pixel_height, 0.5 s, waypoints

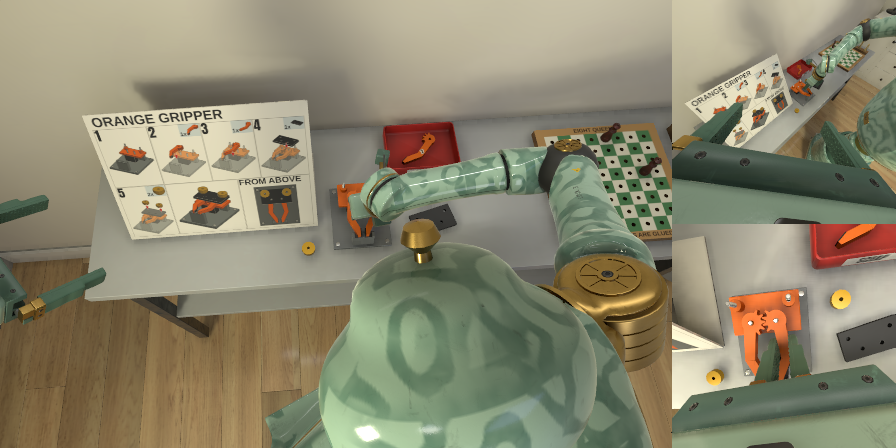R 72 927 414, -6 95 30, 98 0 19, 14. L -329 527 194, 55 57 60, 67 13 -73, 110. Base. Camera 993, -1 93 38, 100 1 0

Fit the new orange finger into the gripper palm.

R371208066500500500513 L064240466 B500500500
